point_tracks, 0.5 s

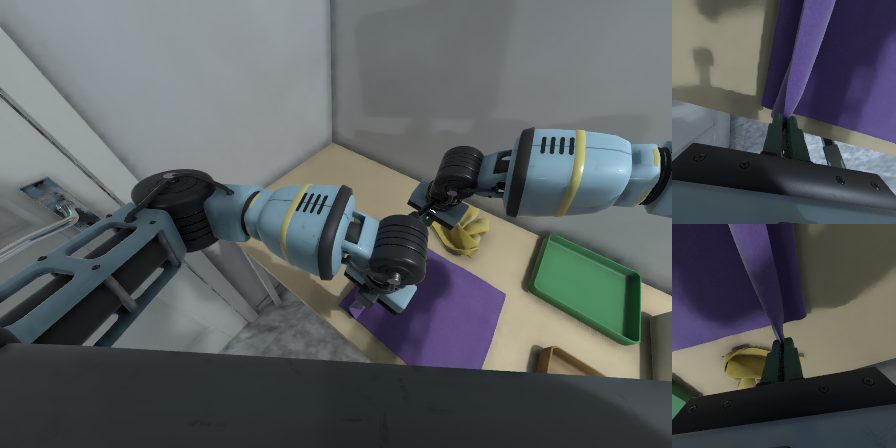R 228 -1 584, 5 42 90, -77 -56 31, 4. L 64 152 463, -9 57 82, 77 56 -31, 7. Base. Head 3 52. Camera 561, 0 -62 -78
0: (439.3, 198.5, 0.475)
1: (426.4, 225.1, 0.580)
2: (418.3, 220.0, 0.587)
10: (380.8, 274.5, 0.365)
11: (371.5, 300.8, 0.459)
12: (360.8, 292.1, 0.467)
base: (0.000, 0.000, 0.000)
head: (0.051, 0.900)

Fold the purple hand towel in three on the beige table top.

0: (452.4, 223.5, 0.495)
1: (433.6, 242.4, 0.604)
2: (427.2, 237.8, 0.609)
10: (399.5, 303.0, 0.383)
11: (382.5, 319.0, 0.482)
12: (373.5, 311.1, 0.487)
